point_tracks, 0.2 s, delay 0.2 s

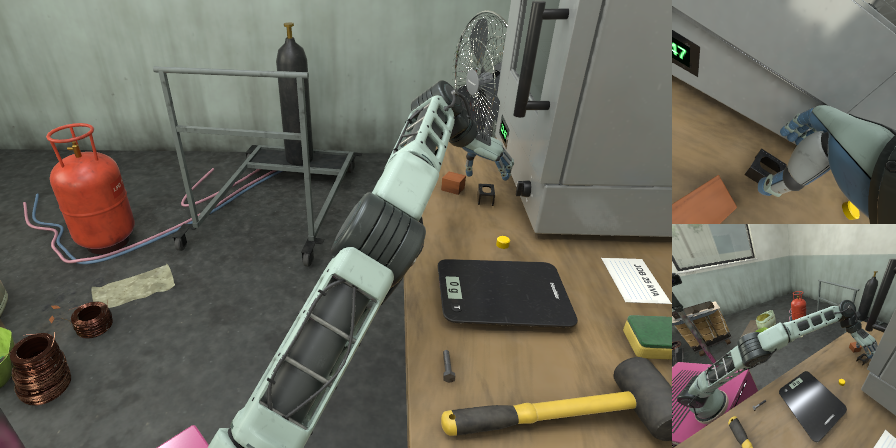R 344 -121 1158, 17 70 69, 98 -2 -22, 60, tips 13 3 105, 18 76 106, 3 76 105, -10 77 102, -23 78 91. Camera 626, -3 -83 -55
0: (487.6, 126.0, 1.075)
1: (467.5, 170.8, 1.166)
2: (504.1, 169.2, 1.149)
3: (0.013, 0.003, 0.105)
4: (0.018, 0.076, 0.106)
5: (0.003, 0.076, 0.105)
6: (-0.010, 0.077, 0.102)
7: (-0.023, 0.078, 0.091)

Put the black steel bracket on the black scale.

0: (486.8, 146.8, 1.104)
1: (467.2, 188.8, 1.196)
2: (503.0, 187.7, 1.178)
6: (-0.011, 0.078, 0.102)
